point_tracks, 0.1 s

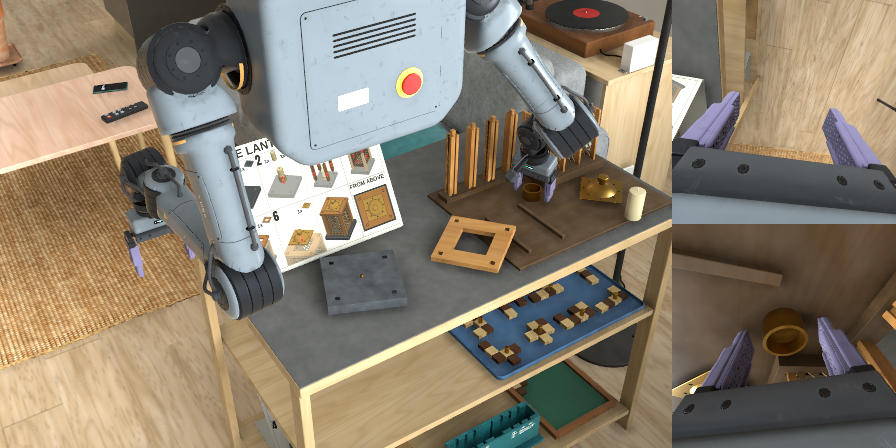R 491 -87 1979, 16 60 78, -81 -38 45, 73. L -338 70 1569, 5 81 59, -87 32 -36, 94. Base. Camera 1966, -5 -81 -59
0: (533.9, 155.8, 1.885)
1: (549.4, 194.7, 1.958)
2: (515.0, 181.4, 2.000)
10: (152.2, 208.5, 1.498)
11: (135.6, 268.1, 1.548)
12: (190.7, 248.7, 1.589)
base: (0.000, 0.000, 0.000)

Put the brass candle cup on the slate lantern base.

0: (534.2, 153.9, 1.891)
1: (548.9, 196.3, 1.956)
2: (515.9, 180.9, 2.005)
10: (152.3, 208.6, 1.499)
11: (135.8, 268.3, 1.548)
12: (190.8, 248.8, 1.590)
